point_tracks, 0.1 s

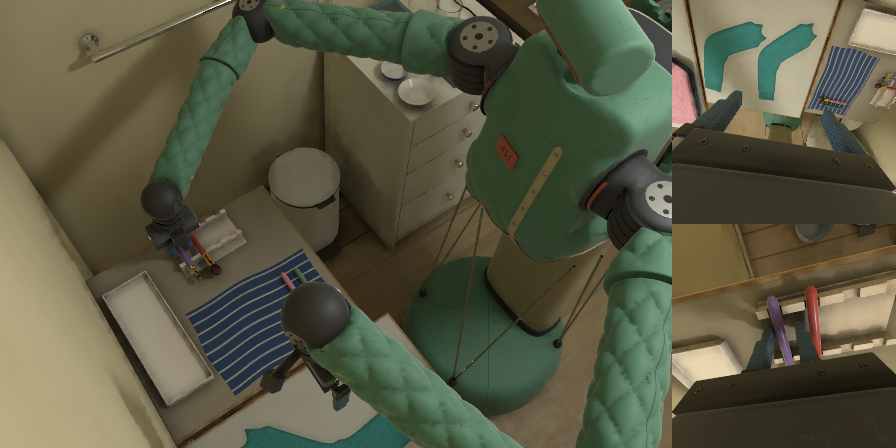R -378 58 1604, -1 53 85, 81 -50 32, 30. L -27 227 1022, 0 53 85, -55 -71 44, 110. Base. Camera 2224, 0 -53 -85
0: (169.2, 220.4, 1.502)
1: (170.3, 252.0, 1.596)
2: (188.4, 241.5, 1.612)
10: (315.7, 340.9, 0.920)
11: (295.6, 336.9, 1.050)
12: (340.7, 405.0, 0.993)
base: (0.000, 0.000, 0.000)

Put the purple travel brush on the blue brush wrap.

0: (169.0, 220.0, 1.501)
1: (170.7, 251.3, 1.596)
2: (187.7, 241.4, 1.610)
10: (315.9, 340.8, 0.919)
11: (295.7, 336.8, 1.050)
12: (340.8, 405.0, 0.993)
